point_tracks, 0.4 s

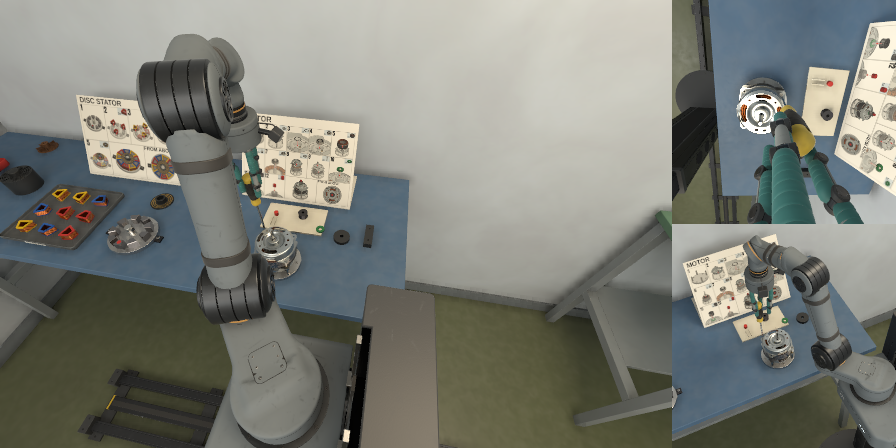R -215 -97 780, 1 65 76, -61 -60 52, 37. Base. Camera 816, 0 -65 -76
0: (240.5, 146.3, 0.688)
1: (257.1, 191.5, 0.765)
2: (246.8, 179.5, 0.795)
base: (0.000, 0.000, 0.000)

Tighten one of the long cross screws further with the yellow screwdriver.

0: (242.8, 152.8, 0.704)
1: (256.9, 194.1, 0.786)
2: (250.6, 186.7, 0.804)
